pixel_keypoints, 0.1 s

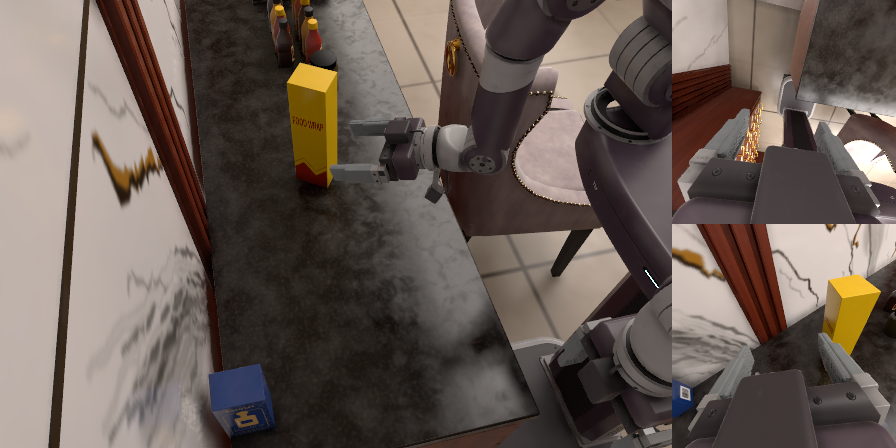R 22 -123 886, -89 -5 46, 32 -78 54, 94. L 283 195 585, 0 57 82, -22 -80 56, 94. Camera 914, 0 -57 -82

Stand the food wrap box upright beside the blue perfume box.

R585351522506387523529319520 L808706500732691500783844500
